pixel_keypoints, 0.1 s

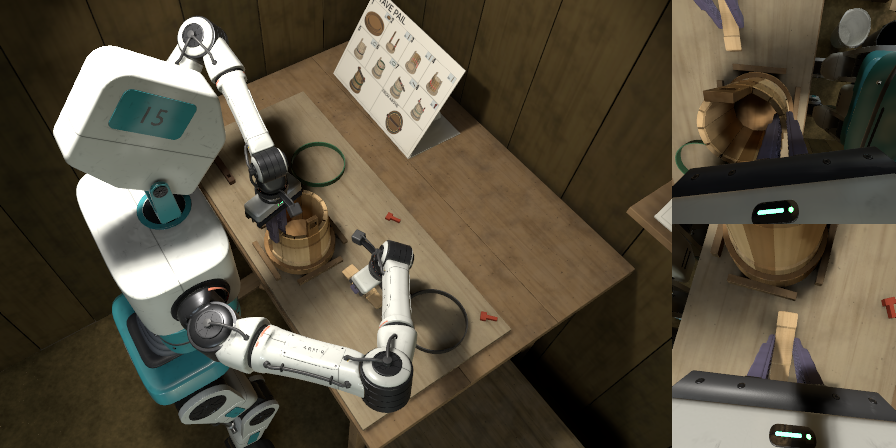R 65 147 1430, -22 30 93, 77 -53 36, 32. L -139 25 1387, -2 56 83, -69 59 -41, 11. Base. Camera 1299, 0 -56 -83

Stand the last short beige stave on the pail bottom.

R539570498522590503528583495 L438470500439518502444510498 B500500500
